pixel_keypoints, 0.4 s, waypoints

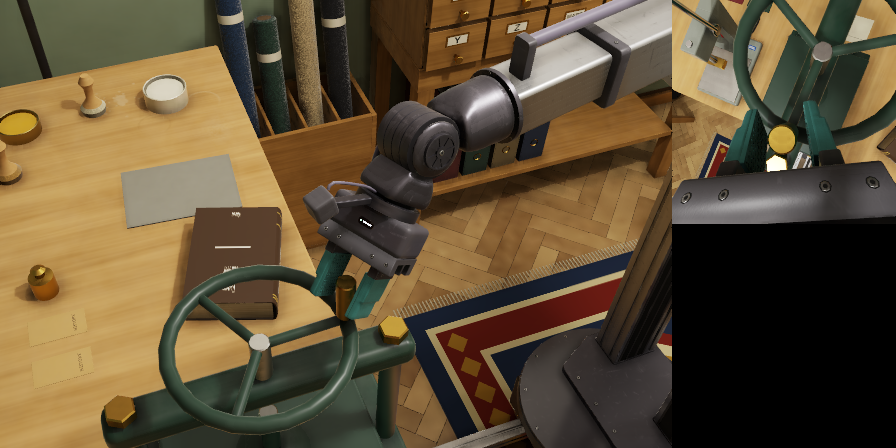R 7 76 828, -42 89 20, -77 -46 44, 38. Base. Camera 1024, 0 -68 -73

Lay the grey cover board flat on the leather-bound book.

R577407536568590512487515540
